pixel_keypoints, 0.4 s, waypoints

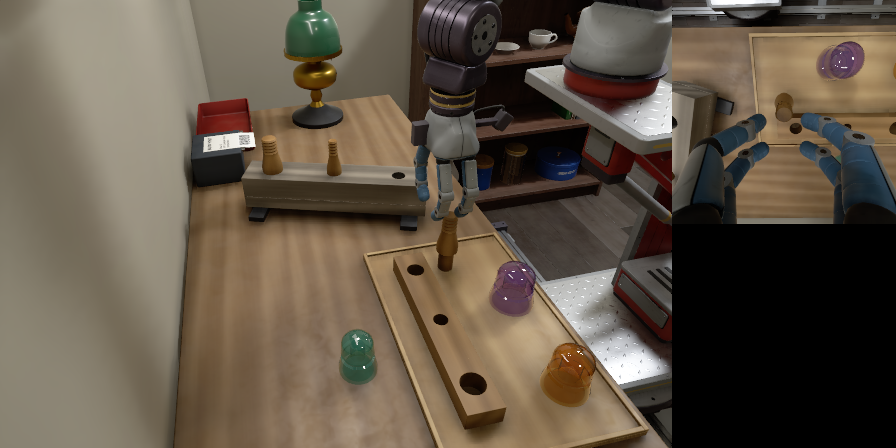R 162 -36 746, 5 81 59, 21 57 -79, 38, tips 18 -27 147, 18 27 147, -18 26 146, -18 -26 146. Base. Camera 566, -5 -81 -59

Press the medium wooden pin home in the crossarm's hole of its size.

R608388528596477520607503530t500506499i500495500m500496500r500505500 B500500500
